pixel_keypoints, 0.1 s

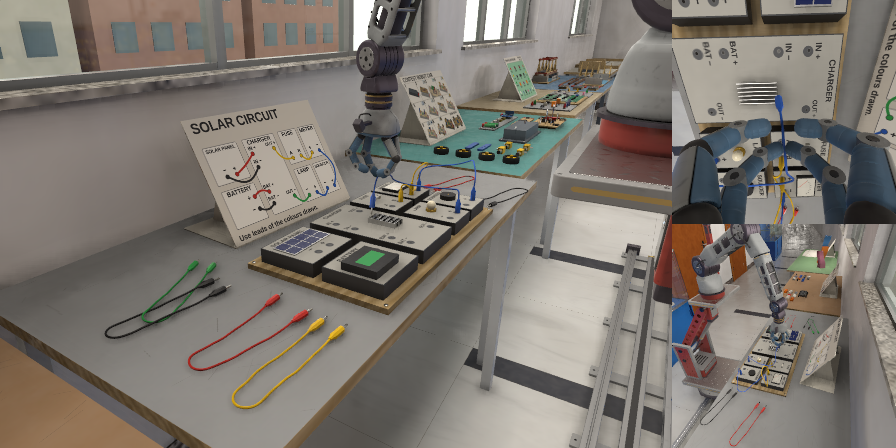R 92 -114 1113, 0 93 38, -83 -21 51, 22, tips 18 -20 130, 18 18 128, -18 8 145, -18 -8 145. Base. Camera 451, -1 -93 -37

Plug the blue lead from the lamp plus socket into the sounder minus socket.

R534343493542425491524420495t500499500i500499500m500493497r500507497
